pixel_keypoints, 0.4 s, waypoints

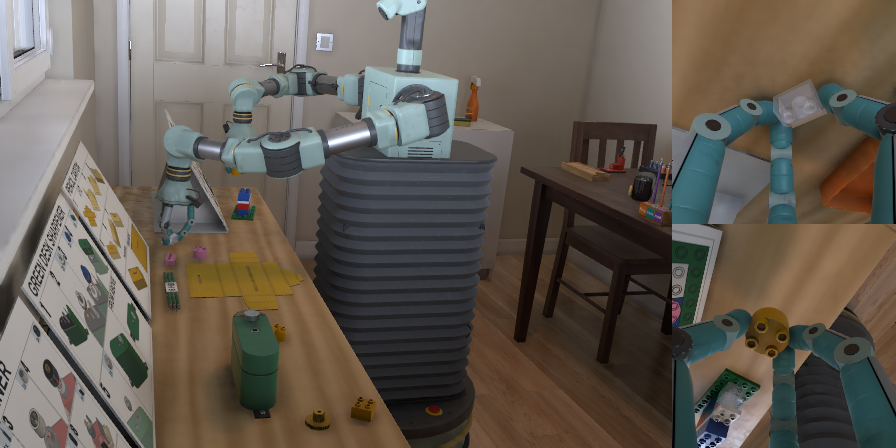R -301 -174 2270, -7 96 29, 98 1 20, 20, tips 0 -35 147, 8 5 147, -8 4 146. L -414 28 1821, -15 94 30, -21 26 -94, 23, tips 0 37 148, 9 -7 147, -7 -7 148. Base. Camera 598, 7 -95 -29

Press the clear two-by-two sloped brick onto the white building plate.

R406361500400416501409417499t500519494i491486492m507489493 L341446499335516504339512494t500481494i484512489m515512488 B500500500
